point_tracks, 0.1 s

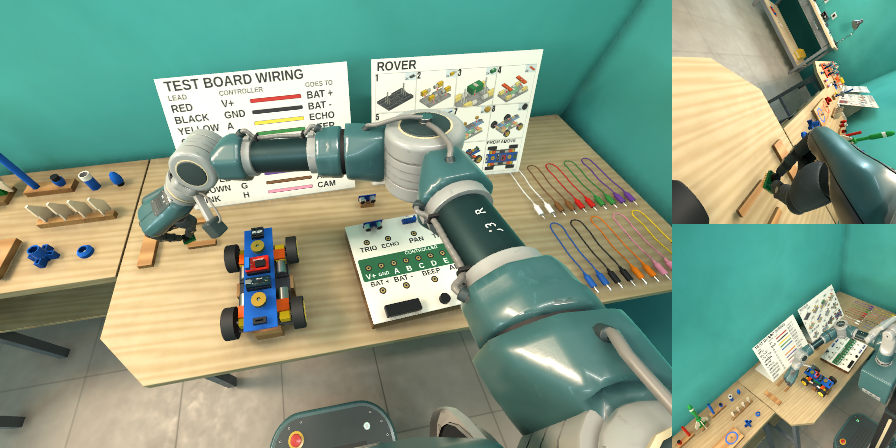R -313 23 593, -12 35 93, -89 37 -25, 1, tips 15 34 124, 16 55 125, 6 44 64, -10 41 57, -21 41 51. Base. Head -10 54. Camera 1355, 0 -58 -82
0: (153.3, 211.3, 0.482)
1: (185.5, 232.2, 0.596)
2: (175.0, 236.1, 0.591)
3: (0.015, 0.034, 0.124)
4: (0.016, 0.055, 0.125)
5: (0.006, 0.044, 0.064)
6: (-0.010, 0.041, 0.057)
7: (-0.021, 0.041, 0.051)
base: (0.000, 0.000, 0.000)
head: (-0.167, 0.950)

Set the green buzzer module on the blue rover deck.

0: (170.0, 196.8, 0.450)
1: (202.7, 221.8, 0.565)
2: (192.0, 224.7, 0.561)
3: (0.017, 0.047, 0.120)
4: (0.018, 0.042, 0.121)
5: (0.006, 0.045, 0.063)
6: (-0.010, 0.042, 0.057)
head: (-0.169, 0.949)
